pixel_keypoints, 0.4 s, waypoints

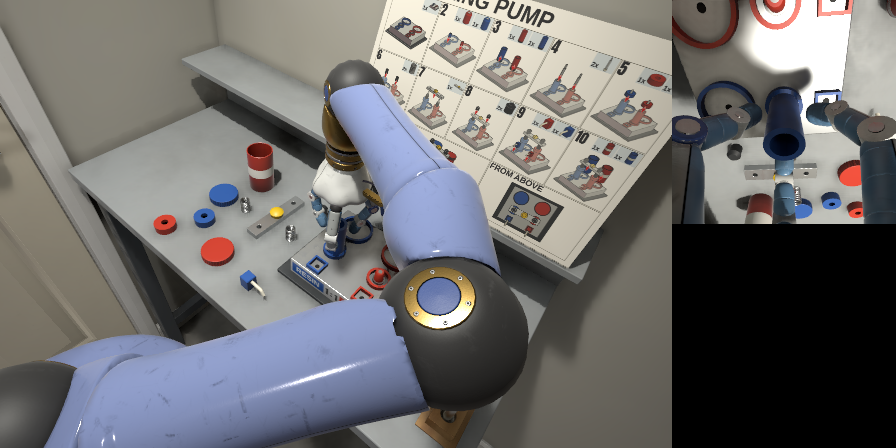R 2 10 660, -8 69 72, -95 16 -26, 43, tips 0 -30 146, 26 15 146, -26 15 146. Base. Camera 589, 8 -68 -73

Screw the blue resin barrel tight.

R507425499515504498485512501t500505500i496498500m503498500
